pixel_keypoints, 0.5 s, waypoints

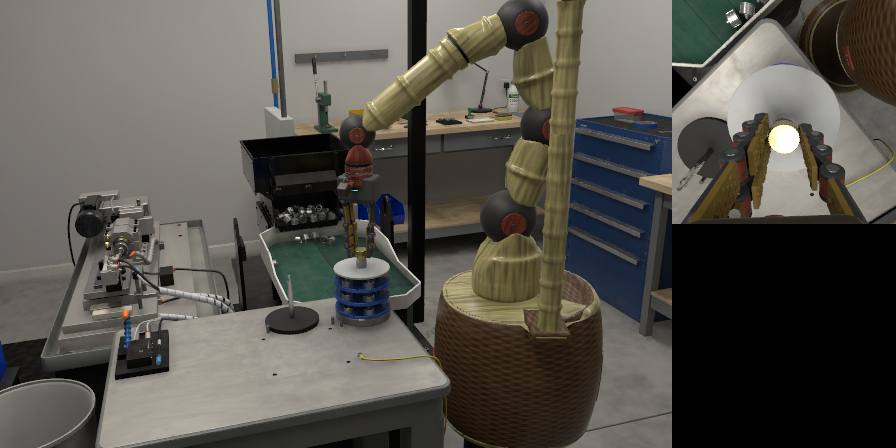R 60 58 1484, 4 95 31, 91 9 -40, 30. Base. Camera 690, -4 -95 -31

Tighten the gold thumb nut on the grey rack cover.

R522462500522533499525537500 B500500500
